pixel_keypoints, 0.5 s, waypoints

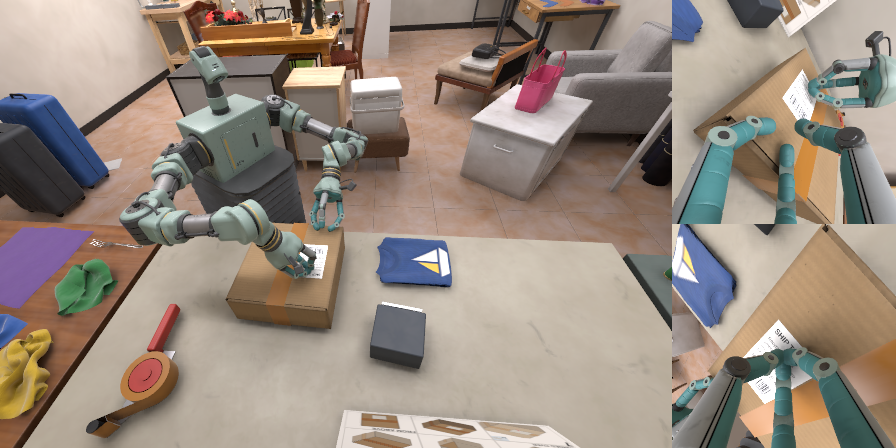R -76 116 796, 47 51 73, -87 39 29, 0, tips 0 -7 146, 5 2 147, -5 2 147. L -37 5 897, -13 95 -27, -16 -29 -94, 27, tips 0 22 147, 19 -8 146, -20 -7 146. Base. Camera 1561, -7 -70 -71

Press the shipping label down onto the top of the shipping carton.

R452536502487560495468571510t500526481i467482469m533482469 L492450506485501500489509514t500500500i502485502m499484502 B500500500
